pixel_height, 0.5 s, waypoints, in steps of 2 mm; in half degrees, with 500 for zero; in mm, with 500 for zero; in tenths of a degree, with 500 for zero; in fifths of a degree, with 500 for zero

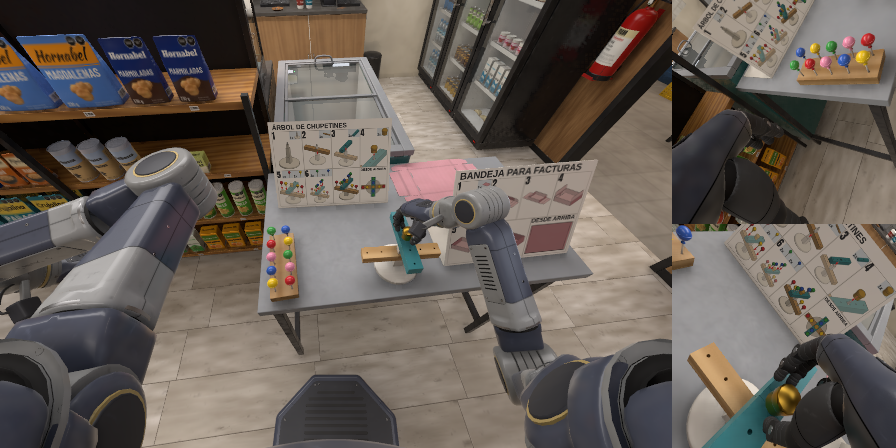R 188 527 377, 1 100 -1, -44 1 90, 38, tips 14 21 124, 24 73 125, 6 75 125, -10 41 61, -22 40 55. L -438 498 227, 0 100 -1, -55 0 -83, 96, tips 15 12 123, 21 -106 124, 4 -106 125, -13 -107 122, -28 -104 102. Base. Head 0 52. Camera 1520, 0 79 61, 100 0 0

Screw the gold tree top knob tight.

R406232497500376501499t500500500i500501500m500498500r500500504l501499503 L134281511 B500500500
